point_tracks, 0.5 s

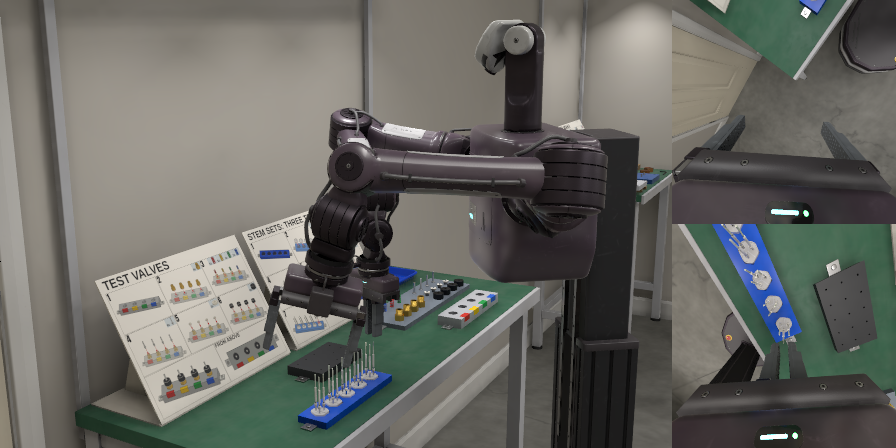R 78 218 1732, 1 97 23, -62 -17 77, 12. L -42 185 1244, -22 92 33, 97 23 3, 110. Base. Camera 1519, -2 -97 -22
0: (372.3, 272.5, 1.704)
1: (377.5, 330.2, 1.719)
2: (367.6, 326.1, 1.744)
10: (324.8, 275.5, 1.204)
11: (349.5, 357.5, 1.246)
12: (264.3, 337.9, 1.242)
base: (0.000, 0.000, 0.000)

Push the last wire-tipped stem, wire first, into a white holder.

0: (346.1, 237.6, 1.691)
1: (357.6, 298.3, 1.692)
2: (336.3, 290.4, 1.745)
10: (325.2, 275.4, 1.204)
11: (349.8, 357.4, 1.246)
12: (264.7, 337.8, 1.242)
